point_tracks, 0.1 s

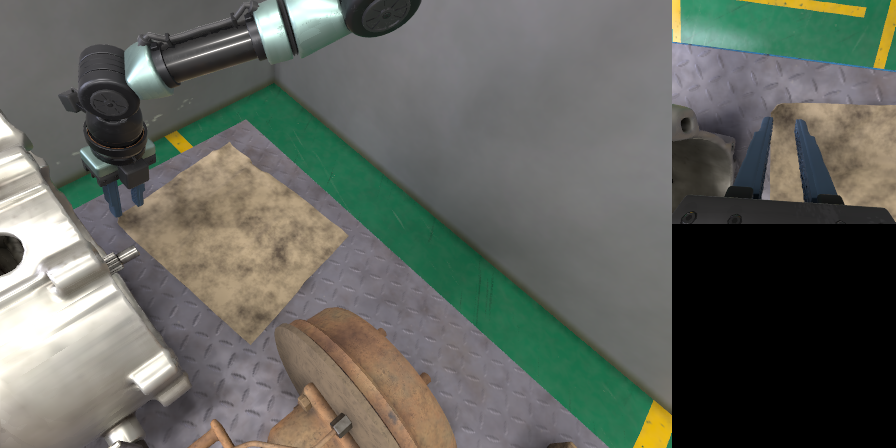R -331 -32 620, -35 50 79, 63 -50 59, 25. Camera 600, 15 -53 -84
0: (118.9, 154.2, 0.525)
1: (112.0, 209.5, 0.607)
2: (139.0, 196.2, 0.633)

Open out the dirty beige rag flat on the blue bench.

0: (129.1, 131.4, 0.512)
1: (118.1, 190.7, 0.593)
2: (153.5, 179.1, 0.622)
